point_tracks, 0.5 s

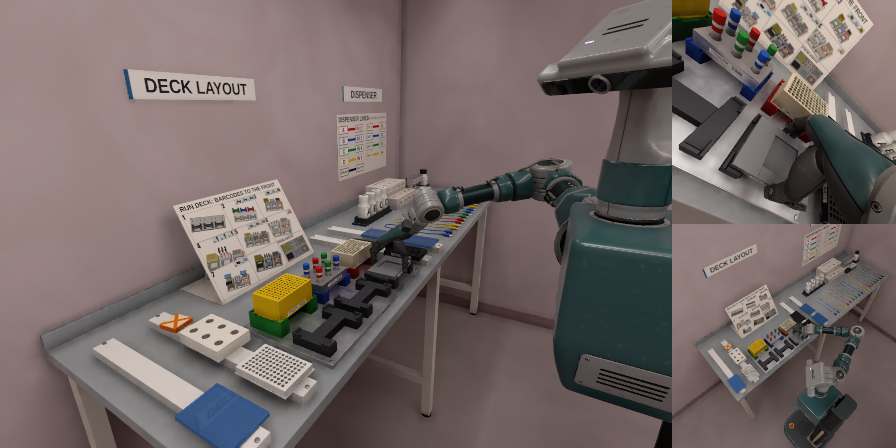R 162 125 1045, 5 94 34, -84 -14 53, 80, tips 14 1 124, 23 96 125, 6 96 125, -10 42 56, -22 42 51. Base. Camera 489, -4 -95 -30
0: (388.8, 227.1, 1.005)
1: (404.7, 268.1, 1.019)
2: (373.9, 261.2, 1.072)
3: (0.014, 0.001, 0.124)
4: (0.023, 0.096, 0.125)
5: (0.006, 0.096, 0.125)
6: (-0.010, 0.042, 0.056)
7: (-0.022, 0.042, 0.051)
base: (0.000, 0.000, 0.000)

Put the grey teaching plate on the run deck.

0: (389.3, 219.4, 0.999)
1: (407.7, 261.4, 1.008)
2: (372.1, 253.7, 1.070)
3: (0.014, -0.011, 0.123)
4: (0.024, 0.105, 0.124)
5: (0.006, 0.106, 0.125)
6: (-0.010, 0.042, 0.059)
7: (-0.021, 0.040, 0.053)
